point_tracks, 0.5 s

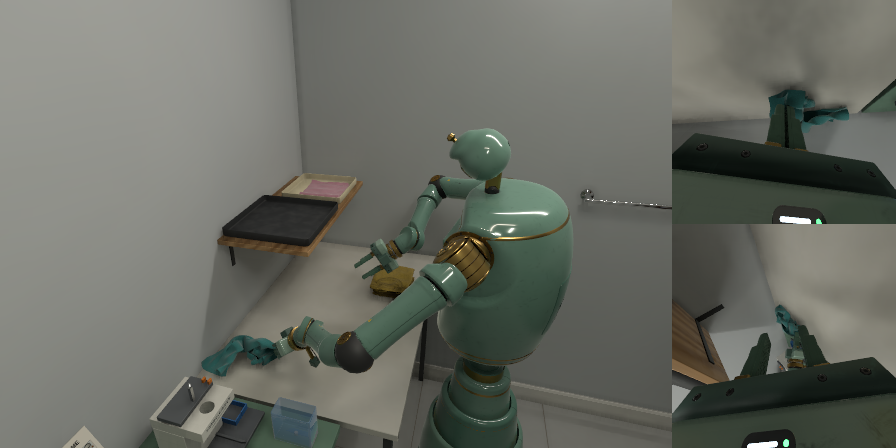R 91 165 1481, -82 55 16, 57 80 19, 40. L -186 413 1356, -54 48 69, -71 19 -68, 2. Base. Camera 1010, -3 -90 -43
0: (389.0, 251.4, 1.462)
1: (355.8, 262.9, 1.476)
2: (365.2, 276.0, 1.487)
10: (295.3, 339.6, 1.272)
11: (275.2, 351.4, 1.348)
12: (280.5, 348.7, 1.363)
base: (0.000, 0.000, 0.000)

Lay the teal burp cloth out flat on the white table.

10: (306.2, 327.1, 1.254)
11: (283.4, 341.6, 1.322)
12: (289.4, 340.4, 1.337)
